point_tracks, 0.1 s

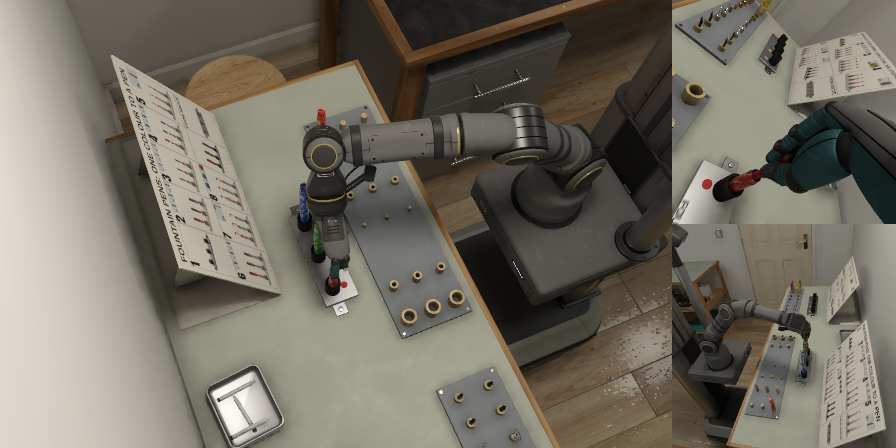R 2 67 1261, -2 49 87, 13 87 -48, 2, tips 13 31 104, 18 42 105, 4 48 105. Base. Camera 2148, 3 -43 -90
0: (338.3, 228.1, 1.157)
1: (335.6, 256.6, 1.266)
2: (337.2, 267.9, 1.256)
3: (0.013, 0.031, 0.104)
4: (0.018, 0.042, 0.105)
5: (0.004, 0.048, 0.105)
base: (0.000, 0.000, 0.000)

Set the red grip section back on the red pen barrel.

0: (338.0, 229.6, 1.162)
1: (335.5, 258.2, 1.272)
2: (337.0, 268.6, 1.262)
3: (0.011, 0.037, 0.102)
4: (0.018, 0.041, 0.105)
5: (0.003, 0.041, 0.102)
